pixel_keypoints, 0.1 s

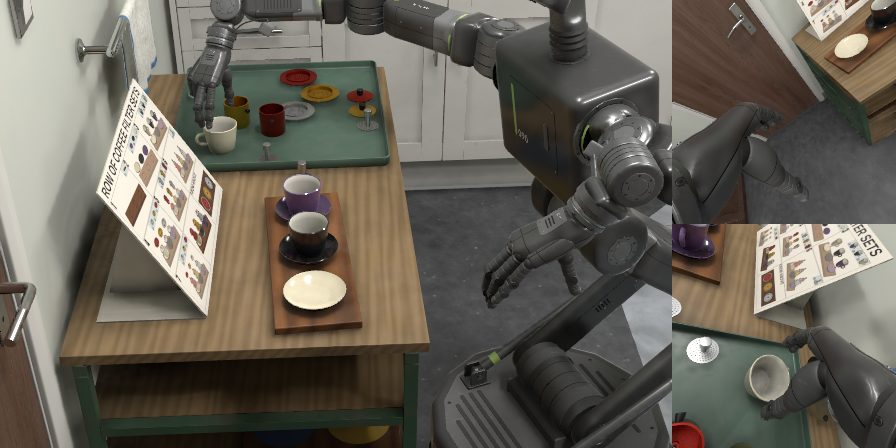R -256 -244 2174, 3 83 55, -41 51 -75, 92, tips 15 -7 124, 24 101 125, 6 100 125, -10 40 66, -21 39 59. L 274 90 1395, 3 83 55, 100 -3 0, 96, tips 15 12 123, 21 -106 124, 4 -106 125, -13 -107 122, -28 -104 102. Base. Camera 1099, -2 -83 -56

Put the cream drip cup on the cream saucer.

R377255500394316499370347501t500500500i500500500m500500500r500500500l500500500 L701488500735593500653597500 B500500500
